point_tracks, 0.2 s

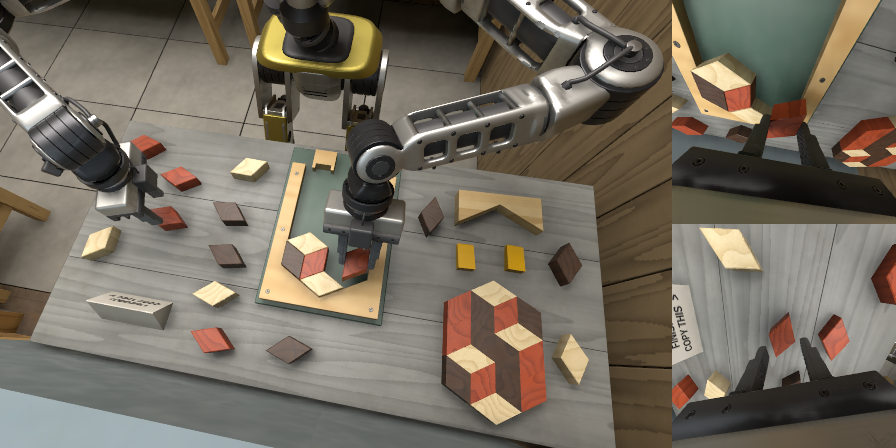R -328 -33 629, 3 35 94, -15 -93 35, 44. L 35 56 572, -6 69 72, 98 16 -8, 37. Base. Camera 641, -2 -35 -94
0: (112.6, 172.8, 0.516)
1: (153.3, 221.4, 0.617)
2: (154.7, 189.1, 0.640)
10: (364.9, 203.9, 0.486)
11: (373.6, 260.2, 0.570)
12: (339.2, 254.2, 0.575)
base: (0.000, 0.000, 0.000)

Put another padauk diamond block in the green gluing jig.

0: (118.4, 177.6, 0.528)
1: (157.6, 226.8, 0.627)
2: (158.6, 190.6, 0.653)
10: (363.9, 206.2, 0.491)
11: (370.2, 261.5, 0.575)
12: (341.9, 256.6, 0.579)
